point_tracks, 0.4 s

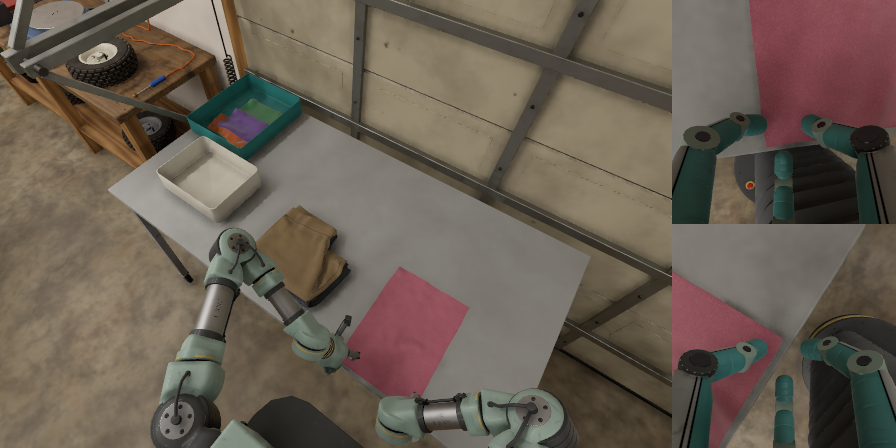R 185 506 1002, 25 40 88, -57 80 -20, 35, tips 0 -26 147, 22 13 147, -22 13 146. L 20 380 1086, 33 45 83, 94 -5 -35, 36, tips 0 26 147, 23 -13 146, -22 -13 146. Base. Camera 1959, 0 -56 -83
0: (400.3, 416.1, 0.896)
1: (410.2, 404.5, 1.008)
2: (399.0, 423.2, 0.997)
3: (0.000, -0.026, 0.147)
4: (0.022, 0.013, 0.147)
5: (-0.022, 0.013, 0.146)
10: (327.3, 348.0, 0.987)
11: (351.2, 356.1, 1.076)
12: (332.7, 354.8, 1.096)
13: (0.000, 0.026, 0.147)
14: (0.023, -0.013, 0.146)
15: (-0.022, -0.013, 0.146)
base: (0.000, 0.000, 0.000)

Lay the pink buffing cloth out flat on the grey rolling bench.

0: (399.6, 417.9, 0.895)
1: (409.6, 406.0, 1.006)
2: (398.4, 424.9, 0.995)
5: (-0.022, 0.013, 0.147)
10: (325.9, 350.1, 0.984)
11: (350.0, 358.1, 1.074)
12: (331.5, 356.7, 1.093)
14: (0.023, -0.014, 0.146)
